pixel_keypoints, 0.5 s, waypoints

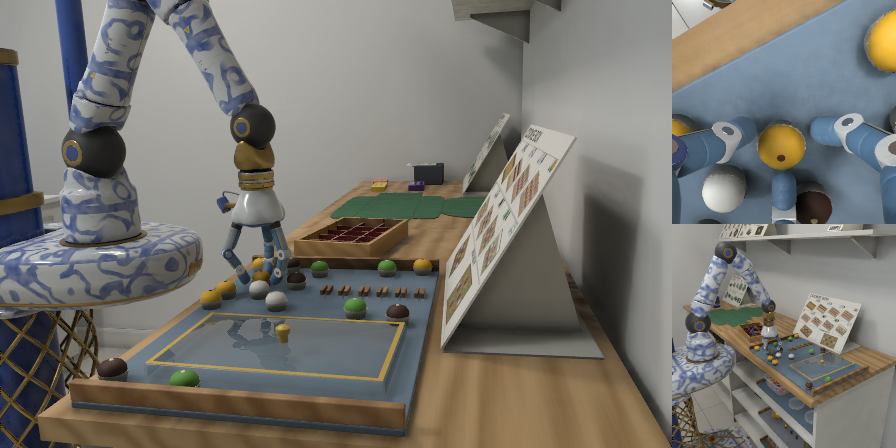R -127 86 1029, 4 98 19, 93 -10 34, 43, tips 0 -30 147, 25 14 147, -26 15 147. Base. Camera 307, -4 -98 -19

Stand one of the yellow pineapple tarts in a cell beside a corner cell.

R421470500410576502439570498t500507500i493497500m505497500 B500500500
